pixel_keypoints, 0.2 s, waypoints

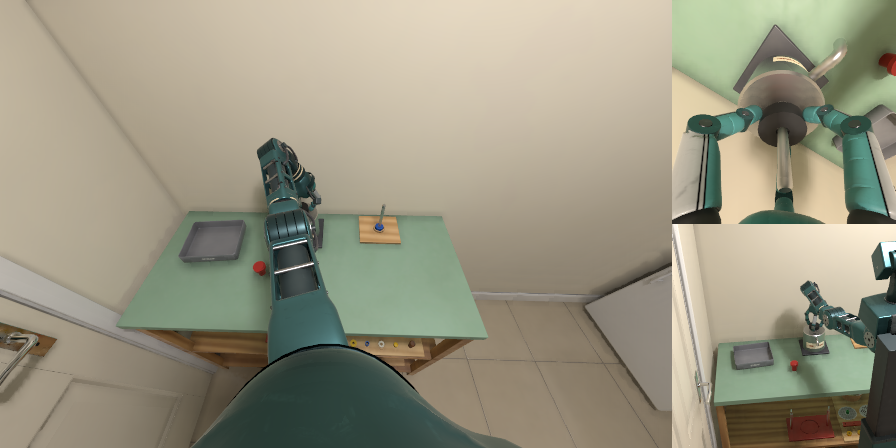R -128 -57 801, -12 59 80, -98 7 -20, 54, tips 0 -38 152, 29 17 152, -29 17 152. Base. Camera 714, 0 -66 -75

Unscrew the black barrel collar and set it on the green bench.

R463438501472474499456476502t500534485i462478475m538478475
